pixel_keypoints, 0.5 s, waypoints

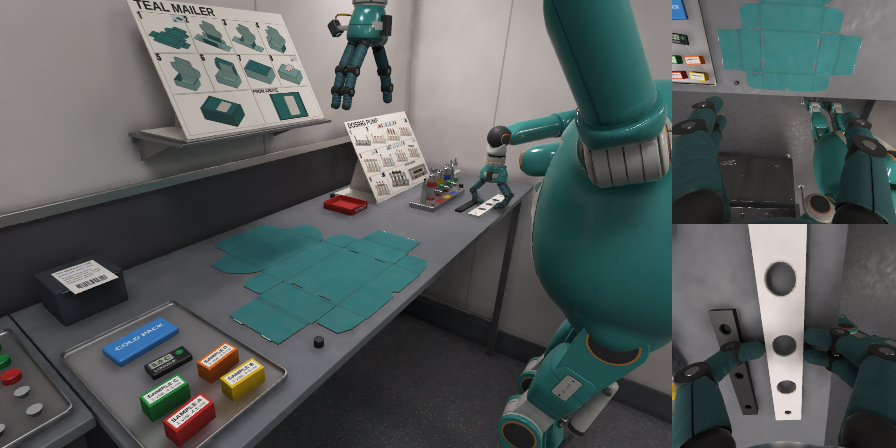R 521 -60 1354, 1 92 39, 75 25 -61, 39, tips 0 -28 129, 12 27 131, -12 28 130. L 55 -231 726, -1 92 38, 62 -29 73, 126, tips 0 75 145, 12 -74 147, -12 -74 147. Base. Camera 461, 0 -92 -38

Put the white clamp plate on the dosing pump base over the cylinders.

R656422500645471496656475505t500510497i500491497m500491497 L532202500 B500500500
